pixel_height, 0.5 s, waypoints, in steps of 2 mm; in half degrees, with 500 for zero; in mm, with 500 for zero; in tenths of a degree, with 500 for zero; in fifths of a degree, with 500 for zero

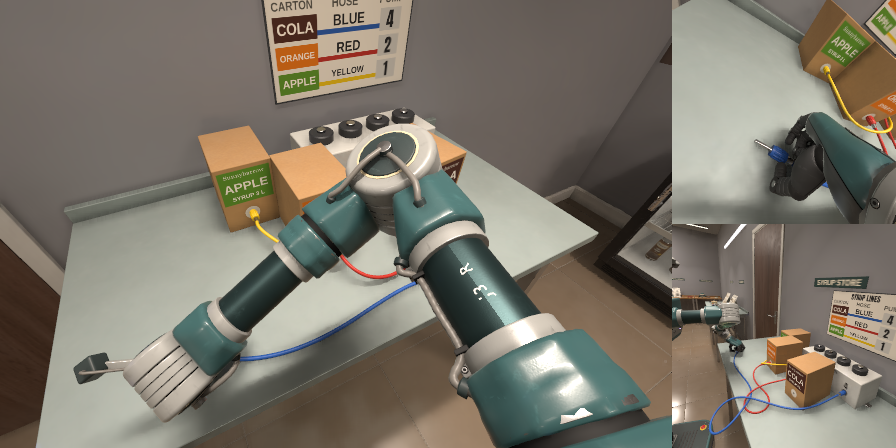R -216 540 239, -9 100 -1, -8 0 100, 18, tips 17 24 106, 17 70 107, 7 44 75, -10 40 66, -21 39 60. Base. Head -11 43. Camera 1409, 0 68 73, 100 0 0

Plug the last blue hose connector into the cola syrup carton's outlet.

R213359427500499499497t500504500i500497500m500500499r500500500l500501499 B500501500 E500500
